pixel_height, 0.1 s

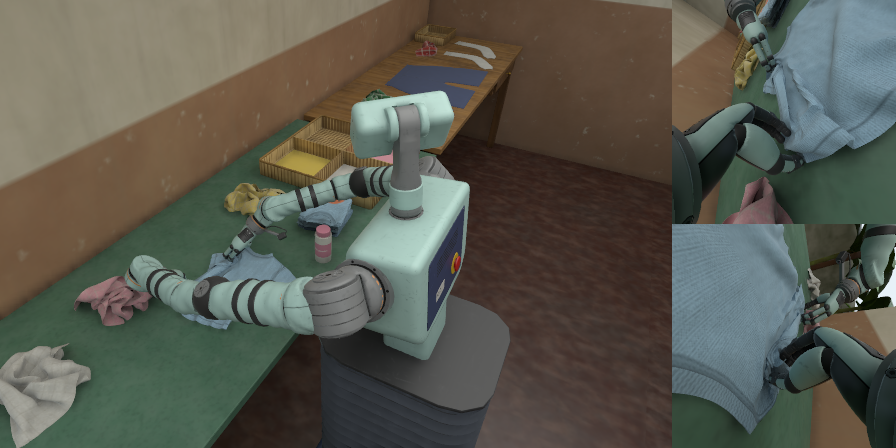R -301 996 1156, -44 87 24, -59 -8 -81, 15, tips 13 28 104, 17 56 105, 4 54 105. L -438 998 985, -16 98 8, -37 2 -93, 30, tips 13 -18 104, 18 -61 105, 3 -60 105. Base. Camera 1016, 1 60 80, 100 -2 0

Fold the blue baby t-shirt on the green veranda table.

R233253025499500499501t500500500i500500500m500500499 L174292022500500500499t500500500i500500500m500500500 B500500500
